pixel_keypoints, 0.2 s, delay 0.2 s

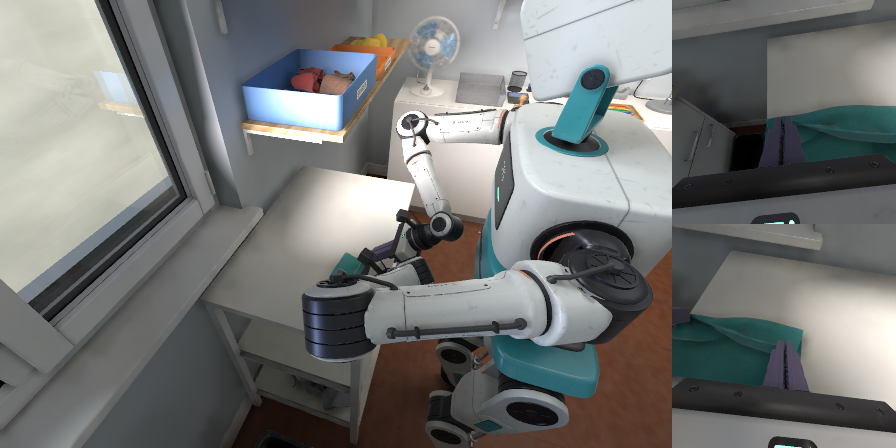R 86 99 946, -67 36 65, 34 -63 70, 3. L -13 207 820, -66 41 63, 29 -64 71, 4. Base. Camera 1545, -2 -75 -66

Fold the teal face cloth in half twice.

R562528501527557491532539511 L528604496497610510490639481 B500500500
